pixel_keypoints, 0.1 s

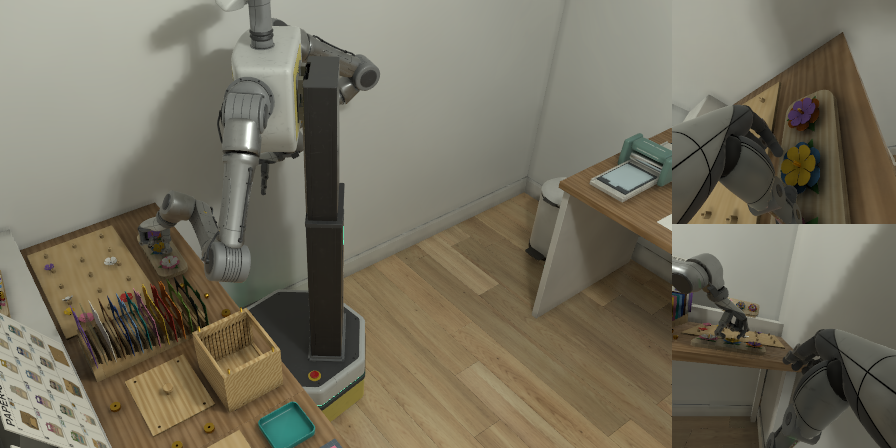R -309 -132 2264, -34 94 7, -88 -29 -38, 104, tips 9 -10 133, 25 112 135, 6 113 135, -11 113 131. L -571 81 2047, -8 86 51, 89 29 -35, 25, tips 15 -22 122, 17 -79 124, 7 -47 80, -11 -43 71. Base. Camera 1349, 0 -79 -62

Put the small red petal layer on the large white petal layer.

R423395500428451500396435500t500500500i500500500m500500500r500500500 L319488500328541499315532501t500501500i500498500m500500500r500500500 B500500500
